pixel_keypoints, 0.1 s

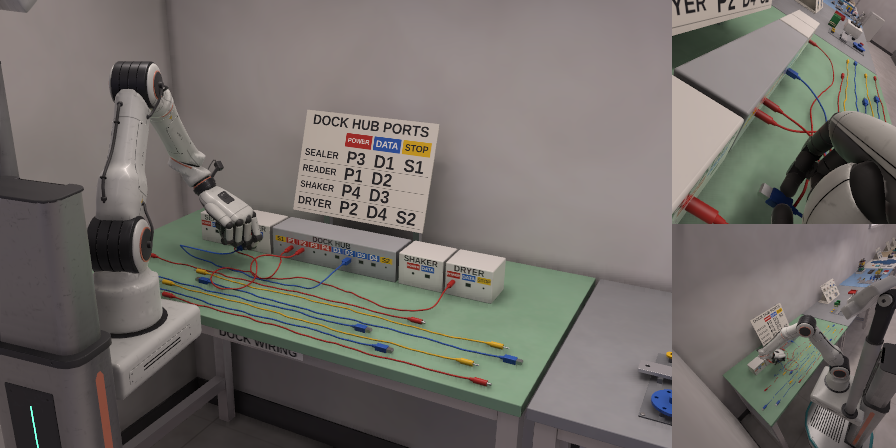R -267 73 2084, 5 90 43, 87 17 -47, 1, tips 24 51 154, 26 82 156, 9 64 89, -14 61 80, -31 60 72. Base. Camera 831, -1 -94 -35

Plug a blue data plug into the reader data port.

R408476515408535508411536510t504524487i505477486m500499500r500500500l501500500 B500500500
